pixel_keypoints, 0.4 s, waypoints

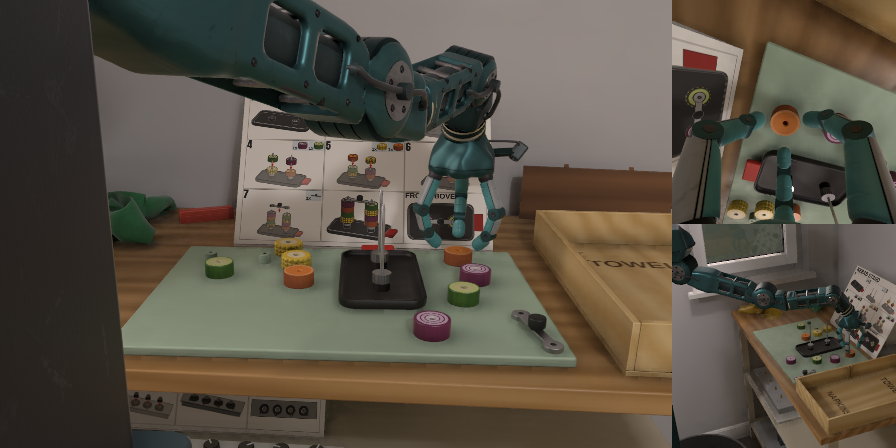R 178 17 923, 0 96 29, -23 28 -93, 51, tips 0 -34 152, 30 17 152, -30 17 152. Camera 331, 0 -96 -28

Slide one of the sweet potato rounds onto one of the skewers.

R625420506622527508619551503t500500500i500500500m500501500
